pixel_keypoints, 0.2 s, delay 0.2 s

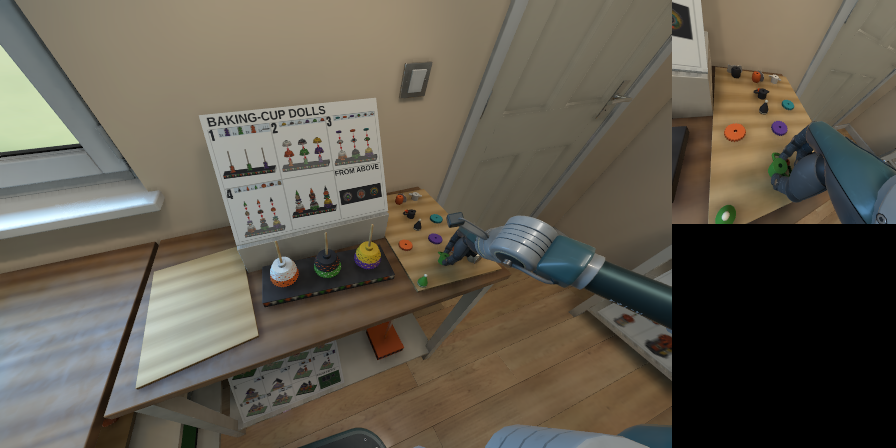R 291 84 588, -23 64 73, 40 -63 67, 10, tips 15 29 124, 15 63 126, 7 44 67, -10 41 60, -21 41 54. Base. Head -14 43. Camera 1283, 0 -73 -68

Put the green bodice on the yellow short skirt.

R642502492610549499611540488t501508498i501492498m500500500r500500500l500500500 B500500500
